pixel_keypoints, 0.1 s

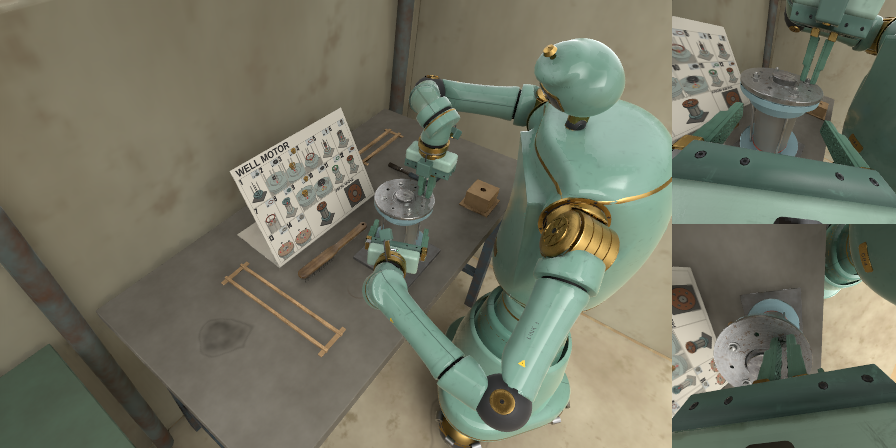R 223 -82 1096, 1 71 71, 84 38 -39, 9. L 155 14 1053, 27 -58 77, 96 18 -20, 108. Base. Camera 952, -1 -71 -70

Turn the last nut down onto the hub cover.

R594391500580446503596455497 L555555500 B500500500
